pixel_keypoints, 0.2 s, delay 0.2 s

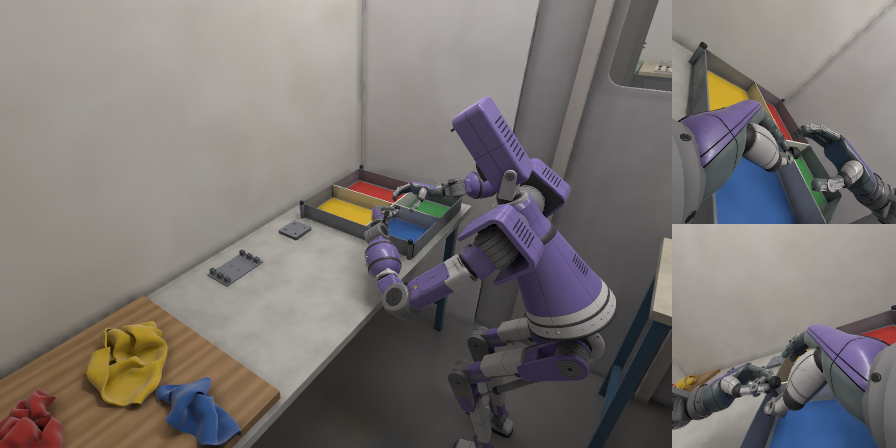R 270 -88 1658, -73 65 -22, -67 -59 45, 75, tips 15 1 124, 21 90 125, 4 93 126, -12 93 122. L 230 -55 1645, 77 -21 60, 63 40 -67, 0, tips 15 -37 124, 16 -57 125, 7 -44 68, -10 -41 61. Base. Camera 1760, -2 -85 -52

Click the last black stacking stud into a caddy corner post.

R584442499569476504558463495t500519500i500483500m500480500r500480500 L535487500t500498499i500502499m500500500r500500500 B500500500
